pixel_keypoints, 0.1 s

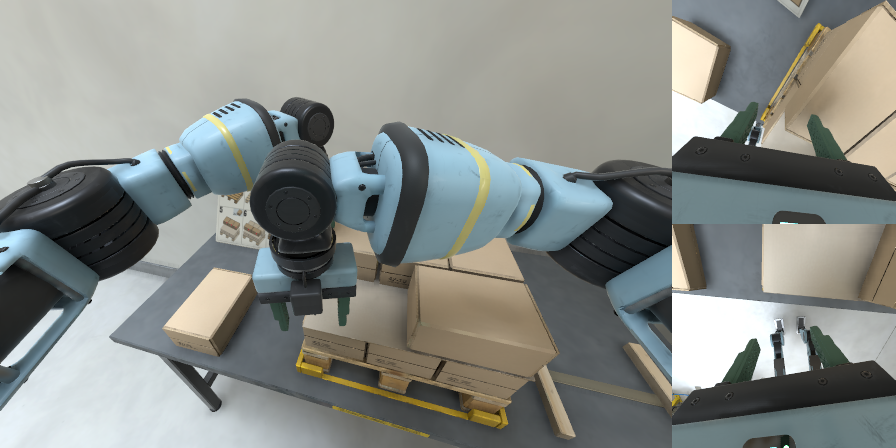R -32 134 341, 2 79 61, 100 -6 6, 71. L -49 -4 525, 0 79 61, 100 -5 6, 70. Base. Camera 615, 0 -80 -60

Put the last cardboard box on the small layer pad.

R426542521412628533473633503 L465418514490495501450491523 B500500500
